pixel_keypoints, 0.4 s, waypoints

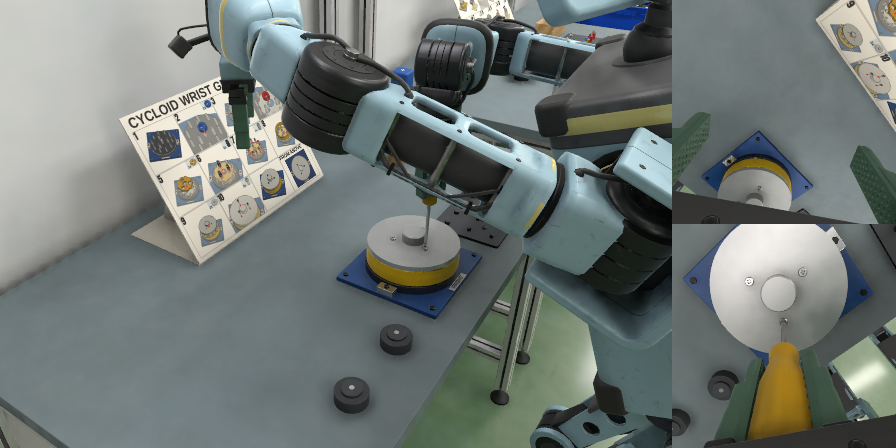R 158 -60 1001, 1 84 54, 86 -28 43, 27. L -144 -158 957, 1 84 55, -7 -54 84, 110. Base. Camera 688, 0 -84 -54

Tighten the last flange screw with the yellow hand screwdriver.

R600343501593448502594439499 L402239500 B500500500
